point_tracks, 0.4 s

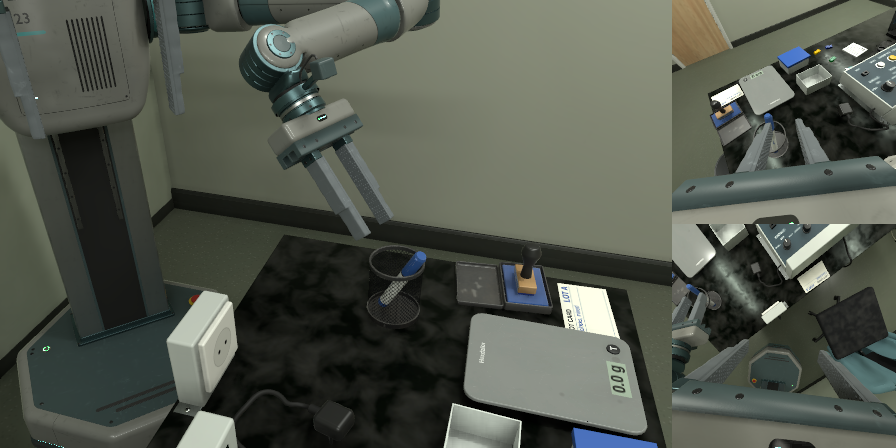R -236 -116 585, -1 85 53, -87 25 -42, 128. L 48 -4 766, 53 85 2, -63 41 -66, 43. Camera 584, 1 -85 -53
0: (81.6, -12.4, 0.522)
1: (178.5, 99.6, 0.616)
2: (30.0, 124.0, 0.554)
10: (323.5, 145.1, 0.763)
11: (355.9, 230.0, 0.745)
12: (383.5, 211.1, 0.787)

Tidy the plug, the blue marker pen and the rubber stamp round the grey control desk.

0: (14.2, -19.2, 0.551)
1: (116.6, 88.2, 0.647)
2: (-30.8, 110.5, 0.584)
10: (313.9, 164.8, 0.678)
11: (334.7, 266.2, 0.680)
12: (367.3, 240.9, 0.727)
